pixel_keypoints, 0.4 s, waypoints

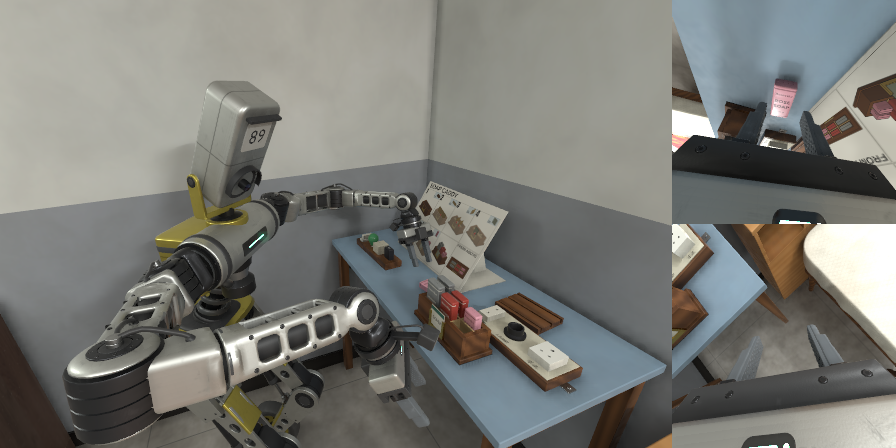R 139 292 524, 54 79 27, -17 42 -89, 62. L 292 125 1061, 26 97 0, 89 -24 40, 47. Base. Camera 628, -5 -92 -38

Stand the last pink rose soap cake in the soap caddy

R546684500580727500583794500 L574509513591554511577563510 B500500500
